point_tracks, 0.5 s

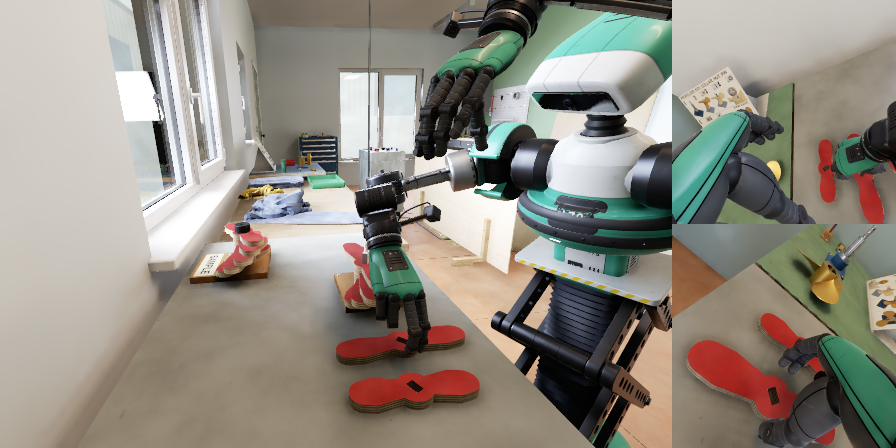R 112 174 544, 3 96 29, 21 28 -94, 67, tips 15 5 125, 24 88 126, 6 87 126, -10 40 66, -21 40 60. L 155 -103 432, 2 96 29, 84 -18 52, 96, tips 15 12 123, 21 -106 124, 4 -106 125, -13 -107 122, -28 -104 102. Base. Camera 362, -2 -96 -29
0: (405.5, 261.2, 0.509)
1: (392.9, 314.0, 0.585)
2: (414.3, 344.8, 0.503)
3: (0.015, 0.005, 0.125)
4: (0.024, 0.088, 0.126)
5: (0.006, 0.087, 0.126)
6: (-0.010, 0.040, 0.066)
7: (-0.021, 0.040, 0.060)
10: (461.9, 41.8, 0.397)
11: (480.4, 141.9, 0.462)
12: (422.8, 146.5, 0.402)
13: (0.015, 0.012, 0.123)
14: (0.021, -0.106, 0.124)
15: (0.004, -0.106, 0.125)
16: (-0.013, -0.107, 0.122)
17: (-0.028, -0.104, 0.102)
base: (0.000, 0.000, 0.000)

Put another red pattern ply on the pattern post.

0: (404.7, 271.8, 0.514)
1: (393.9, 325.3, 0.583)
2: (411.2, 351.6, 0.515)
3: (0.015, 0.013, 0.125)
4: (0.024, 0.080, 0.126)
5: (0.006, 0.078, 0.126)
6: (-0.010, 0.040, 0.065)
10: (461.8, 41.8, 0.397)
11: (480.3, 141.9, 0.462)
12: (422.6, 146.5, 0.402)
